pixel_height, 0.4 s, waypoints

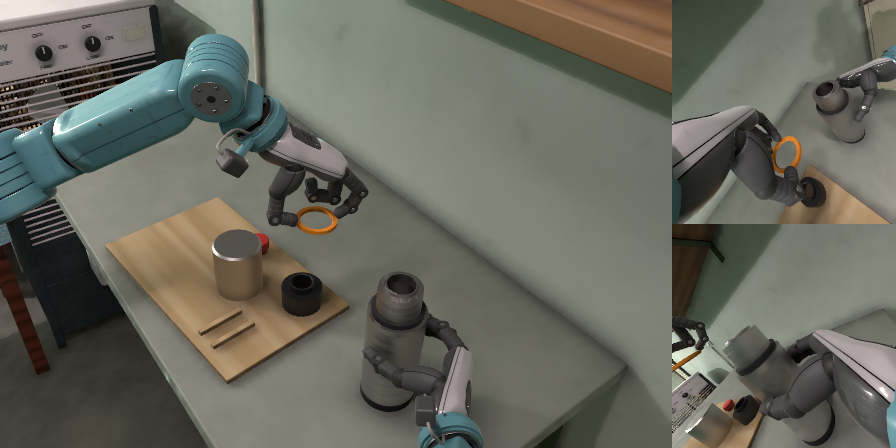R 95 568 508, -64 17 75, 76 -1 65, 64, tips 15 9 124, 21 88 126, 4 88 125. L -9 465 602, 0 100 0, -95 0 -30, 29, tips 16 -18 107, 16 -78 108, 6 -45 65. Camera 673, 2 61 79, 100 -4 0

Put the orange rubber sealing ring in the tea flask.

R396339104500500500485t502537492i499476497m500485497 L369249215501509500485t500496499i500505499m500500500
